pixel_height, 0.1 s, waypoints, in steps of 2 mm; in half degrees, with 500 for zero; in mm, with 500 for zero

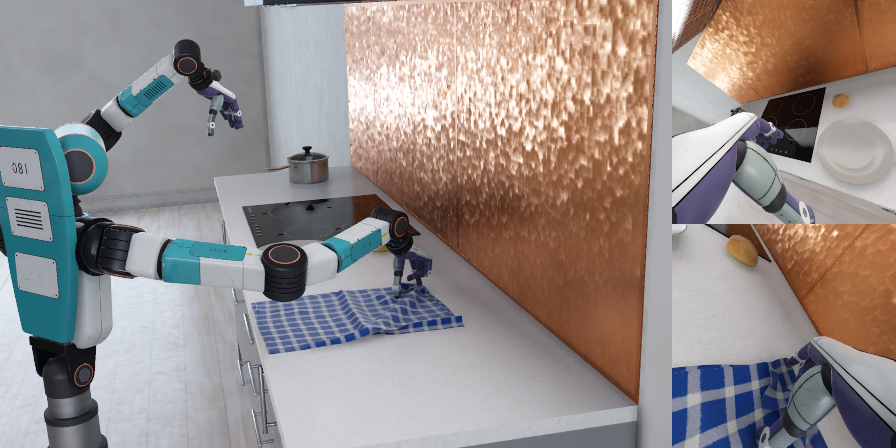R 150 691 1940, 0 100 0, 60 0 80, 57, tips 15 -6 121, 15 96 121, 6 36 87, -9 31 78, -18 33 69. L -310 301 2175, 0 100 0, -56 0 -83, 93, tips 15 10 122, 21 -103 119, 4 -105 123, -13 -106 119, -28 -102 98. Camera 1615, -1 26 97, 100 5 0

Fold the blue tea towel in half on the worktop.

R409287460499500500510t500492500i500507498m500500500r501500500l500500501 L225127657
